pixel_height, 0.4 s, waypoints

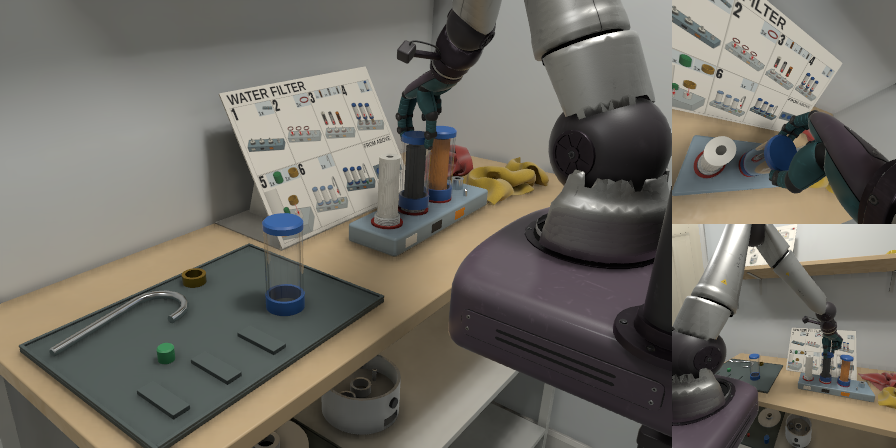R 153 300 1113, 1 100 -1, -43 1 90, 49, tips 13 14 124, 25 79 125, 6 78 125, -10 40 58, -21 40 52. Base. Camera 484, 0 39 92, 100 0 0

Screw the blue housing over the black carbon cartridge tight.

R416137184502570500486t506537490i498482497m500482495r499501499l500501499 B500500500
